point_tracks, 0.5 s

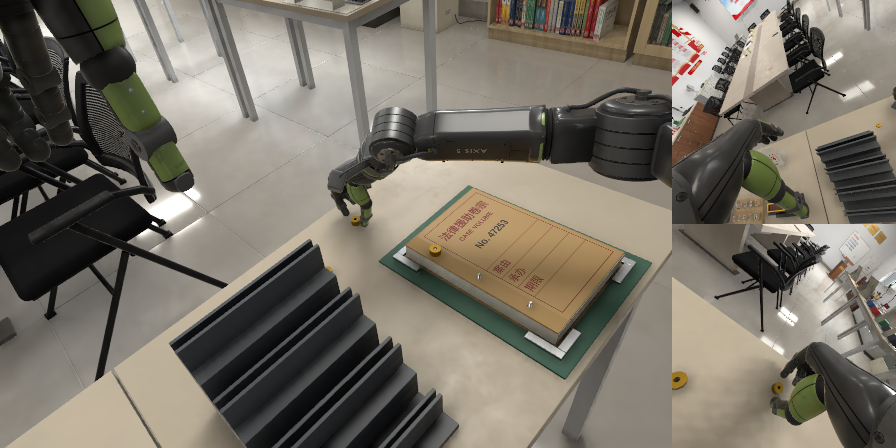R 33 -17 841, 16 73 66, -67 -41 62, 19, tips 15 23 124, 15 70 125, 7 43 75, -10 41 66, -22 39 59. L -130 -42 256, 16 73 66, 83 26 -49, 96, tips 15 12 123, 21 -106 124, 4 -106 125, -13 -107 122, -28 -104 102. Camera 567, -16 -73 -66
0: (343.5, 159.8, 0.762)
1: (360.7, 218.2, 0.829)
2: (346.1, 209.8, 0.853)
3: (0.015, 0.023, 0.124)
4: (0.015, 0.070, 0.125)
5: (0.007, 0.043, 0.075)
6: (-0.010, 0.041, 0.066)
7: (-0.022, 0.039, 0.059)
10: (-54.1, -114.6, 0.177)
11: (169.7, 168.4, 0.228)
12: (47.0, 131.5, 0.285)
13: (0.015, 0.012, 0.123)
14: (0.021, -0.106, 0.124)
15: (0.004, -0.106, 0.125)
16: (-0.013, -0.107, 0.122)
17: (-0.028, -0.104, 0.102)

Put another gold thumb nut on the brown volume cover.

0: (343.6, 160.9, 0.763)
1: (359.6, 218.5, 0.832)
2: (347.1, 211.3, 0.853)
3: (0.015, 0.025, 0.125)
4: (0.014, 0.068, 0.125)
5: (0.006, 0.043, 0.075)
6: (-0.010, 0.040, 0.065)
7: (-0.021, 0.039, 0.060)
10: (-53.6, -114.3, 0.177)
11: (170.2, 168.5, 0.228)
12: (47.3, 131.4, 0.285)
